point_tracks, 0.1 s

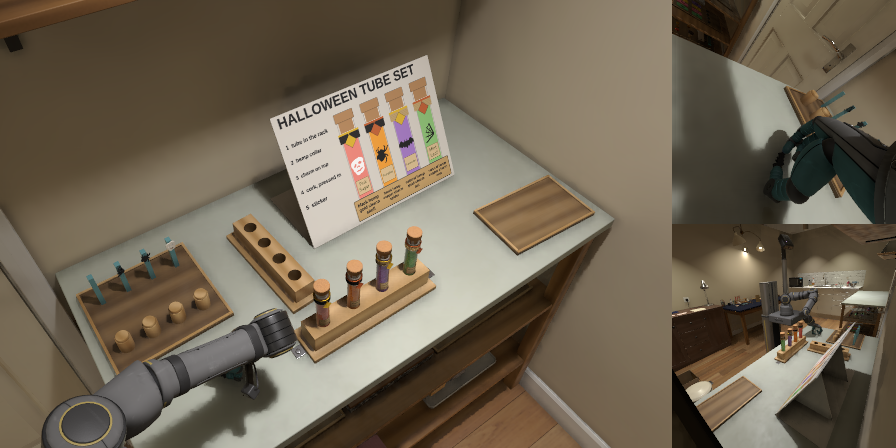R -213 277 1037, -5 66 75, -95 -27 17, 12, tips 14 20 91, 15 54 91, 6 37 59. Base. Camera 960, 0 -67 -74
0: (212.3, 340.1, 0.948)
1: (227.6, 375.6, 1.035)
2: (211.6, 370.1, 1.040)
3: (0.014, 0.020, 0.091)
4: (0.015, 0.054, 0.091)
5: (0.006, 0.037, 0.059)
base: (0.000, 0.000, 0.000)

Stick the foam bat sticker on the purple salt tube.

0: (212.3, 340.1, 0.948)
1: (226.8, 375.3, 1.035)
2: (212.4, 370.4, 1.040)
3: (0.014, 0.022, 0.090)
4: (0.015, 0.051, 0.090)
